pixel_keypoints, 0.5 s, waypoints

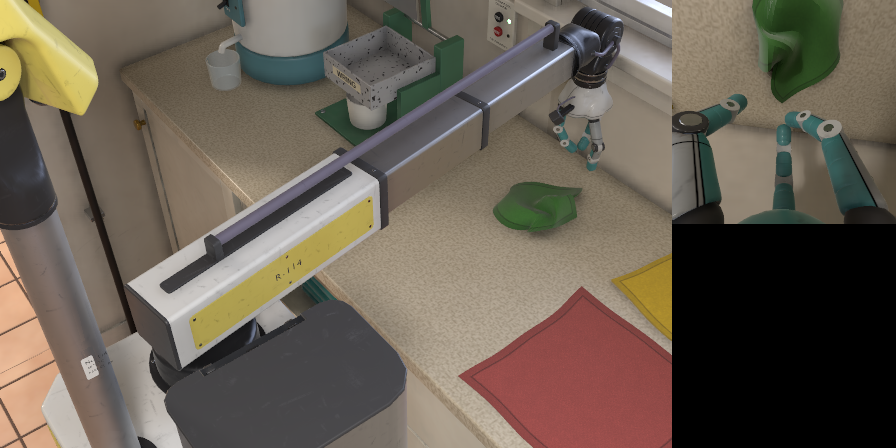R 457 -147 1742, 6 73 68, -24 -65 72, 34, tips 0 -54 147, 9 5 147, -9 5 147. Camera 2114, -6 -74 -67

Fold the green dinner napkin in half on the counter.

R742363535740447535730425532t500500500i501500500m500501500
